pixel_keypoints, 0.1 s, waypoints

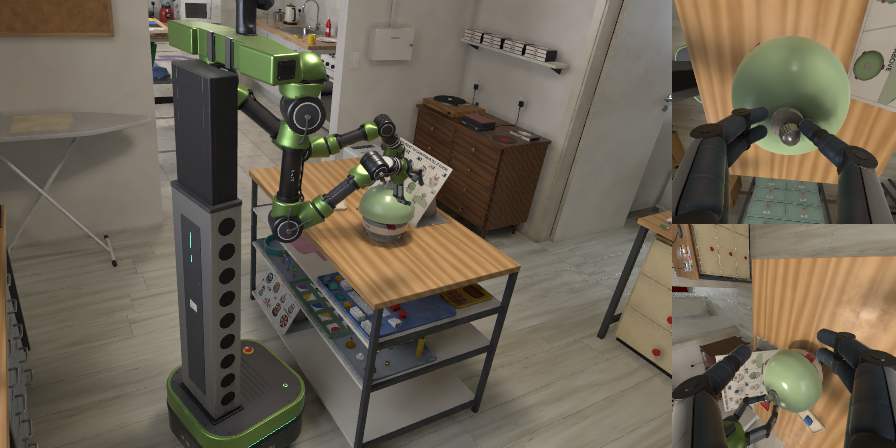R 273 -114 1905, 47 57 67, -63 75 -21, 72, tips 0 -45 146, 12 44 147, -12 44 147. L 215 -182 2196, -15 89 44, 89 -7 44, 34, tips 0 26 146, 12 -25 147, -12 -26 146. Base. Camera 1093, 9 -88 -47

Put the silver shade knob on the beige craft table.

R563418500t500500500i500500500m500500500 L557390500556432499547432501t500492500i500508500m500508500 B500500500
